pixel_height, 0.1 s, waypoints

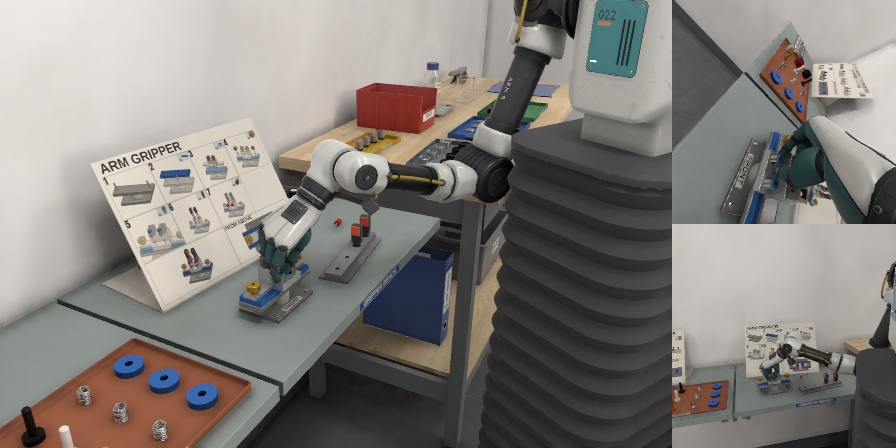R -106 509 932, -27 95 17, -59 -2 -81, 2, tips 16 34 124, 16 59 125, 7 44 66, -10 42 59, -22 41 54. Base. Camera 591, 0 41 91, 100 1 0

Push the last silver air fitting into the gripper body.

R280270084500500500498t500502500i500498500m500500499r500500501l501500500 B500500500
